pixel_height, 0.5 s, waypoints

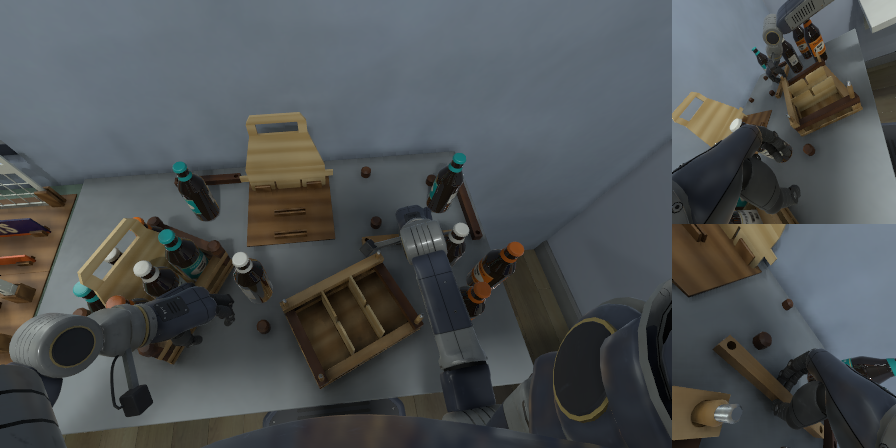R 180 717 374, 26 97 3, -10 0 100, 15, tips 15 32 124, 24 62 125, 6 62 125, -9 40 59, -21 40 54. L -223 602 130, 0 100 -1, -75 0 -66, 41, tips 15 -19 124, 24 -75 125, 6 -74 125, -10 -40 66, -21 -39 59. Base. Head -6 60. Camera 735, 0 87 50, 100 0 0

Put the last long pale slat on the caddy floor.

R411229056500500500485t501514496i499493498m500493498r499502497l500501499 L210327132500500500501t500500500i500499500m500500500r500500500l500500500 B500500500 E500500
